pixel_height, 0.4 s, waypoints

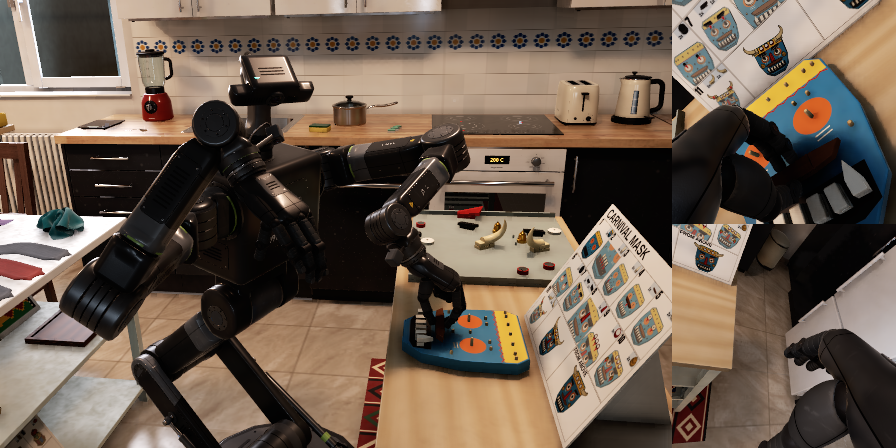R -79 360 827, 0 100 0, 82 0 -57, 96, tips 15 -12 123, 21 106 124, 4 106 125, -13 107 122, -28 104 102. L 193 597 1064, 1 100 1, -99 0 16, 14, tips 15 -33 124, 24 -62 125, 7 -62 125, -10 -43 56, -22 -42 51. Base. Camera 651, -1 34 94, 100 3 0

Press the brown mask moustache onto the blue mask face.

R288260291 L438322046500499500486t500493498i499504499m500504499r500500500l501501501 B500500500
